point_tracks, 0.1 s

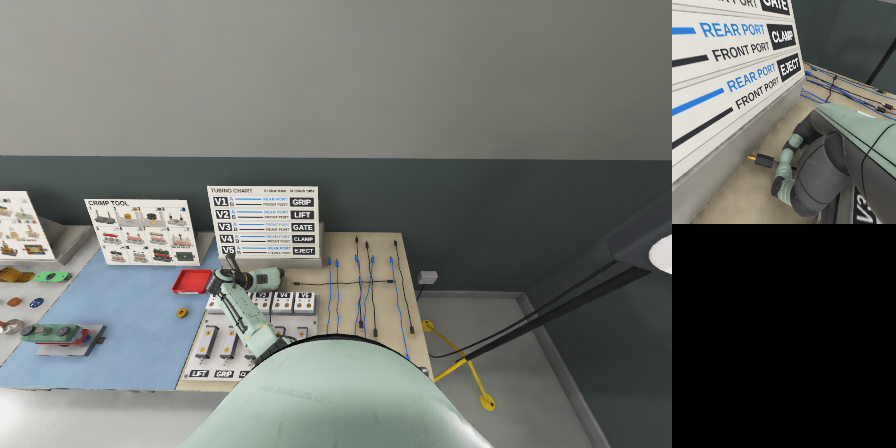R -267 229 972, -7 33 94, 99 -12 12, 0, tips 23 46 129, 26 62 131, 8 53 79, -13 49 71. Base. Head 0 49. Camera 903, 0 -66 -75
0: (266.1, 273.6, 0.859)
1: (269.7, 277.4, 0.971)
2: (274.5, 276.7, 0.973)
3: (0.023, 0.046, 0.129)
4: (0.026, 0.062, 0.131)
5: (0.008, 0.053, 0.079)
6: (-0.013, 0.049, 0.071)
base: (0.000, 0.000, 0.000)
head: (0.001, 0.851)

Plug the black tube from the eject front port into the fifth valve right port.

0: (266.1, 273.7, 0.857)
1: (269.7, 277.5, 0.969)
2: (274.5, 276.8, 0.971)
3: (0.024, 0.057, 0.123)
4: (0.028, 0.050, 0.124)
5: (0.008, 0.053, 0.076)
6: (-0.013, 0.050, 0.068)
